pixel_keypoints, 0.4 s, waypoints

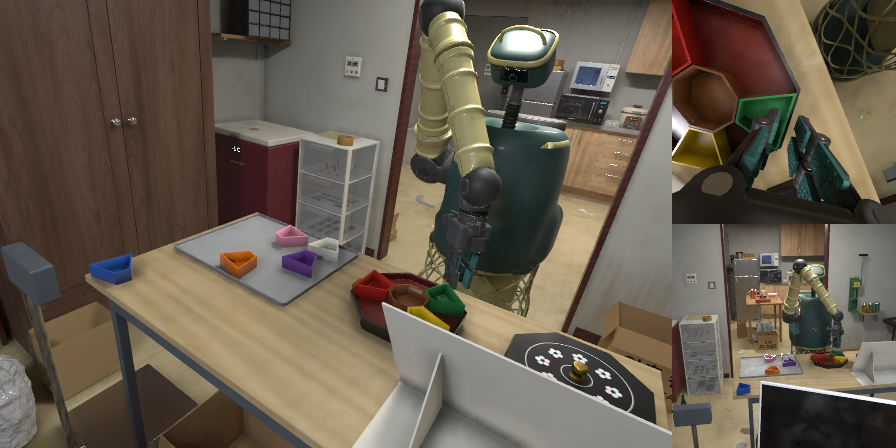R 294 129 935, -9 91 40, 98 1 20, 22. Camera 565, 9 -91 -40

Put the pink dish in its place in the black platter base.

R578481575564546570577544574
